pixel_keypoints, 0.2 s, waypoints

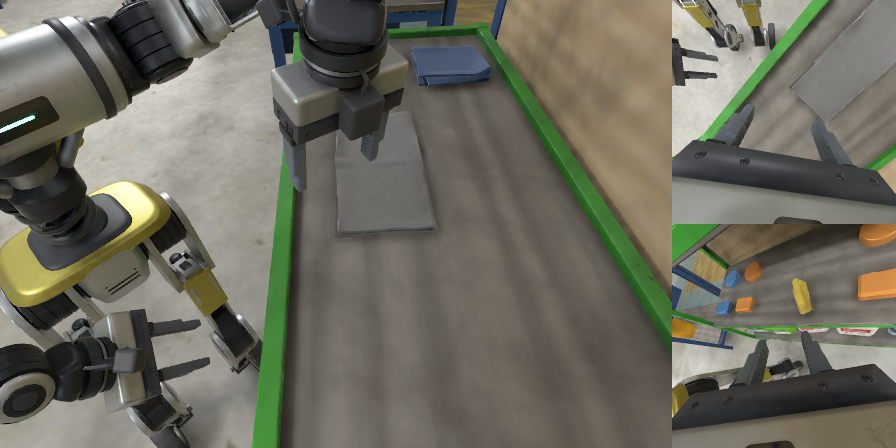R -207 176 570, 60 6 80, 36 87 -33, 46. L -1 -67 426, -5 54 84, 85 -42 32, 80. Camera 1449, -4 -66 -75

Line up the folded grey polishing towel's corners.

done
